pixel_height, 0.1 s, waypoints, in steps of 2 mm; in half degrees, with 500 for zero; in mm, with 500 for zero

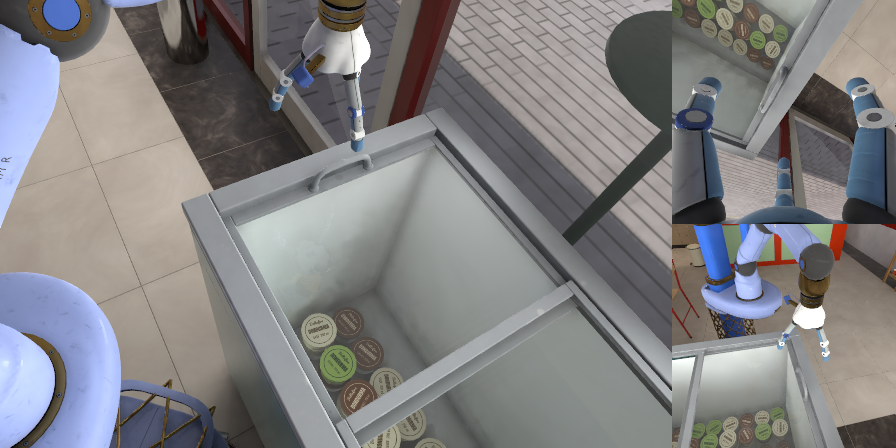R 45 504 552, 0 100 0, -51 0 86, 142, tips 0 -82 147, 71 41 147, -71 41 147. Camera 1548, 9 83 55, 99 -11 0

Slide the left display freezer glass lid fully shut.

done
